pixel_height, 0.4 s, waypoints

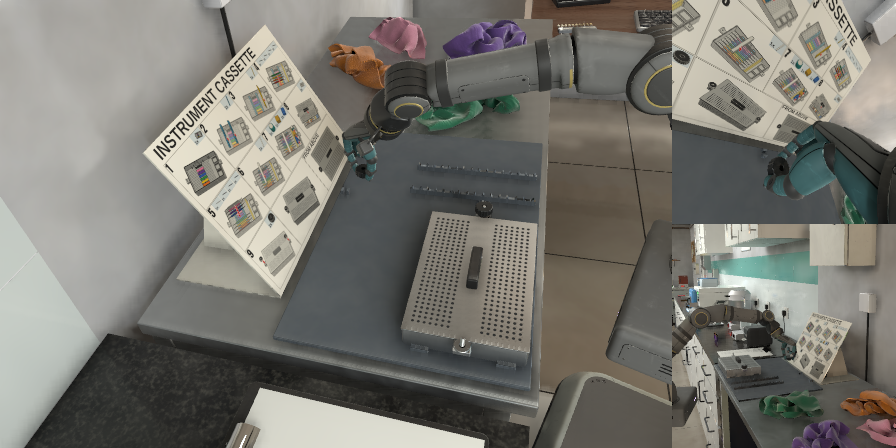R -14 554 750, 0 100 0, -61 -1 79, 13, tips 13 20 105, 13 54 105, 5 38 53. Base. Camera 642, -7 67 74, 99 11 0

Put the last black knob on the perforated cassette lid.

R400226091500471500487t501510498i501491498m500500500 B500500500
